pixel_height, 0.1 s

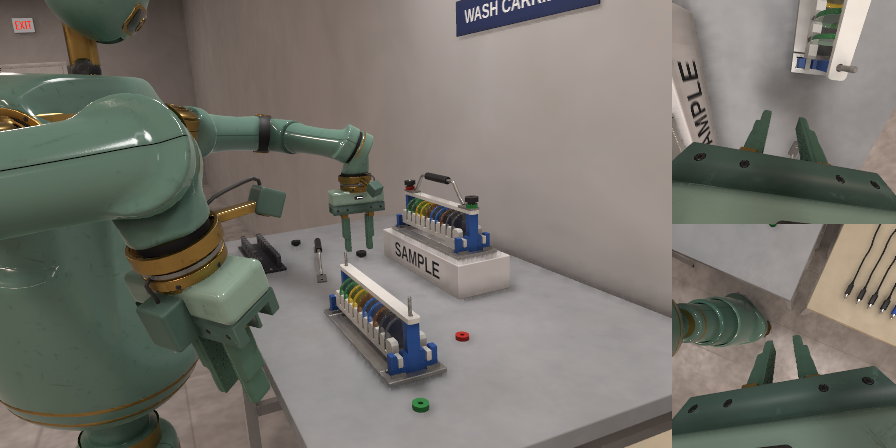R -101 231 399, 17 95 25, 83 0 -56, 26. L 25 316 1067, -1 100 0, -98 -1 -22, 36. Base. Camera 434, -2 24 97, 100 8 0

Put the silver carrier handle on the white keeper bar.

R239378202500500500500 L350236118500503500500 B500500500
